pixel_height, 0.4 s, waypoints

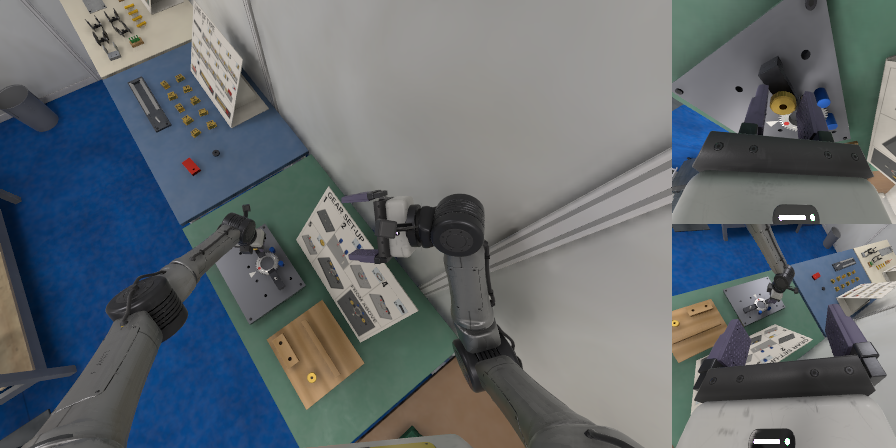R 35 475 179, -87 47 16, -13 -52 85, 94. L -280 920 278, 0 100 0, 100 0 -6, 37. Base. Camera 990, 0 93 36, 100 0 0

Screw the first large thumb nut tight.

L254244070500431500500 B500500500
